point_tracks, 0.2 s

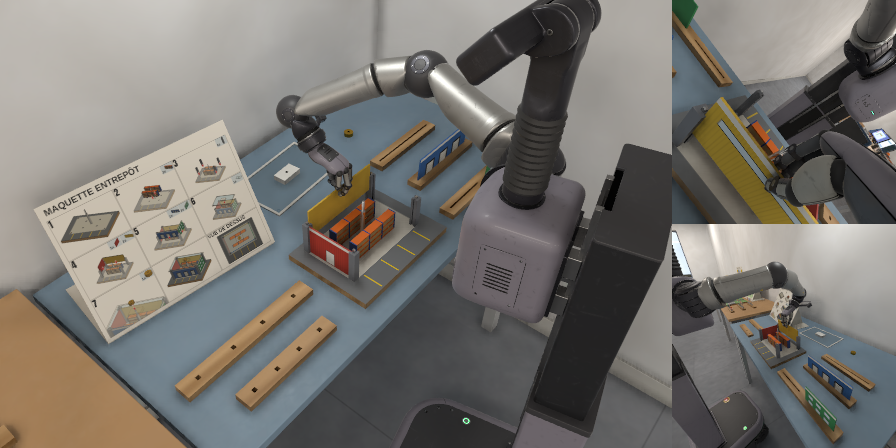R 10 -78 1448, 9 76 64, 80 33 -50, 0, tips 13 33 105, 20 46 106, 5 45 106, -9 35 50. Base. Camera 1809, -1 -72 -69
0: (334.3, 142.4, 1.370)
1: (335.6, 186.4, 1.453)
2: (343.0, 189.2, 1.442)
3: (0.013, 0.033, 0.105)
4: (0.020, 0.046, 0.106)
5: (0.005, 0.045, 0.106)
6: (-0.009, 0.035, 0.050)
base: (0.000, 0.000, 0.000)

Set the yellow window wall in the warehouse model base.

0: (334.9, 153.5, 1.391)
1: (336.2, 196.3, 1.473)
2: (343.3, 199.1, 1.463)
3: (0.013, 0.040, 0.103)
4: (0.019, 0.043, 0.105)
5: (0.005, 0.042, 0.104)
